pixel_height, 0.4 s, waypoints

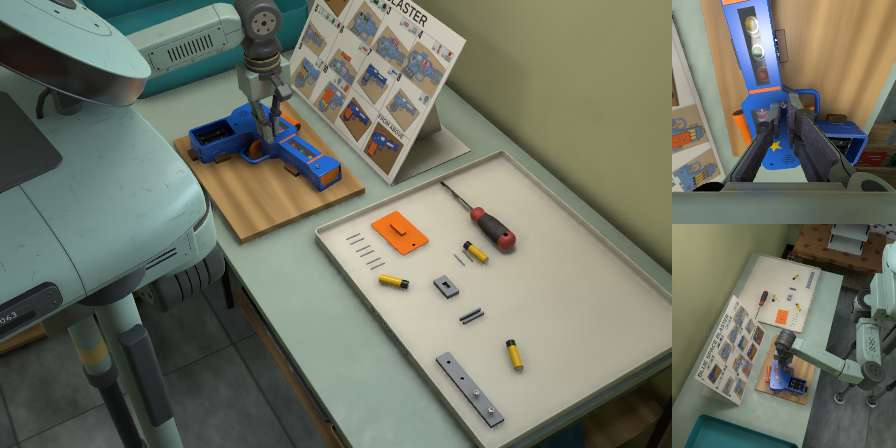R -150 929 1185, 0 100 0, -84 0 -54, 7. Base. Camera 1004, -2 71 71, 100 3 0

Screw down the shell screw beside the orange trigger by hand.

R272128075500609500493
